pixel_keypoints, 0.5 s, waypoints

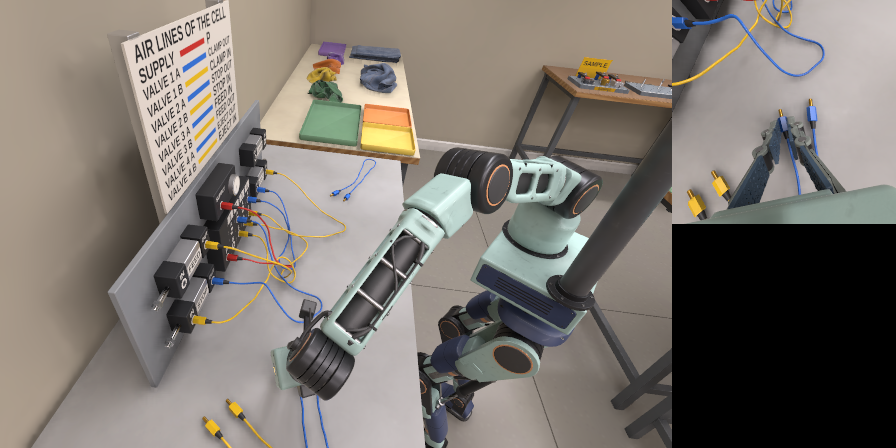R -89 271 723, -25 33 91, 94 -15 31, 13. Base. Camera 692, 8 -78 -62

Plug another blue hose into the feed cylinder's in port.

R464642422438662418451651425
